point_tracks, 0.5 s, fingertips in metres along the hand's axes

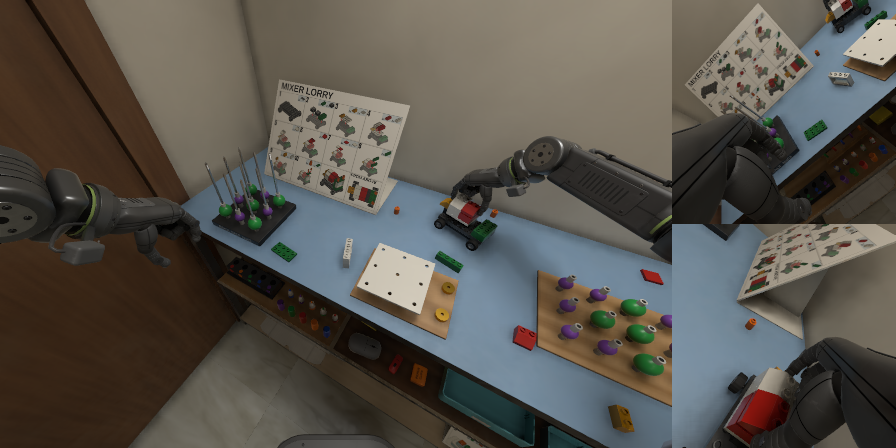R 331 -52 651, 0 69 72, -63 -56 54, 42, tips 13 2 104, 12 76 105, 5 36 62, -8 33 55, -17 33 50. L -249 39 412, 0 70 72, -50 62 -60, 28, tips 12 -11 104, 12 -68 105, 5 -36 62, -8 -33 55, -18 -32 50. Base. Head 0 46. Camera 526, 0 -70 -72
0: (485.8, 161.8, 0.564)
1: (476.9, 209.2, 0.635)
2: (455.0, 196.4, 0.668)
3 thumb: (0.013, 0.002, 0.104)
4 index: (0.012, 0.076, 0.105)
5 middle: (0.005, 0.036, 0.062)
6 ring: (-0.008, 0.033, 0.055)
7 little: (-0.017, 0.033, 0.050)
10: (138.2, 188.0, 0.326)
11: (165.9, 258.0, 0.397)
12: (191.9, 237.5, 0.426)
13 thumb: (0.012, -0.011, 0.104)
14 index: (0.012, -0.068, 0.105)
15 middle: (0.005, -0.036, 0.062)
16 ring: (-0.008, -0.033, 0.055)
17 little: (-0.018, -0.032, 0.050)
base: (0.000, 0.000, 0.000)
head: (-0.001, 0.799)

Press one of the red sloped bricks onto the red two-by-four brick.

0: (485.8, 161.8, 0.564)
1: (473.9, 207.4, 0.639)
2: (457.7, 198.0, 0.663)
3 thumb: (0.013, 0.009, 0.104)
4 index: (0.013, 0.068, 0.106)
5 middle: (0.005, 0.036, 0.059)
6 ring: (-0.008, 0.034, 0.053)
7 little: (-0.017, 0.033, 0.048)
14 index: (0.013, -0.068, 0.105)
16 ring: (-0.009, -0.033, 0.055)
17 little: (-0.018, -0.032, 0.049)
